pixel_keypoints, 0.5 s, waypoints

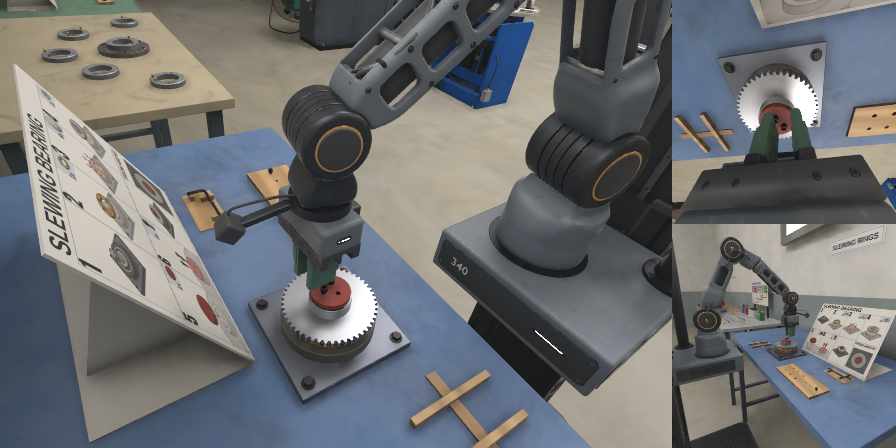R -26 56 508, -9 77 63, -57 -56 60, 19. Base. Camera 482, 8 -77 -63

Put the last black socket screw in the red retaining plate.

R449337788456449760442434742 B500500500
